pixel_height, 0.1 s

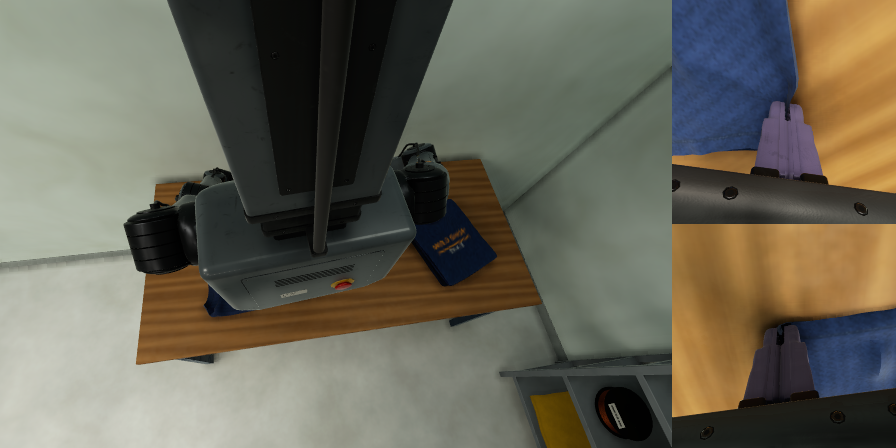R 157 1253 687, 0 100 0, 25 0 -97, 4. L -350 1257 693, 0 100 0, -79 0 61, 2. Base. Camera 1271, 7 89 44, 100 -8 0

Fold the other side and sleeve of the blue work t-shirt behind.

R348210019500500500496 L234204017502500500498 B500500500
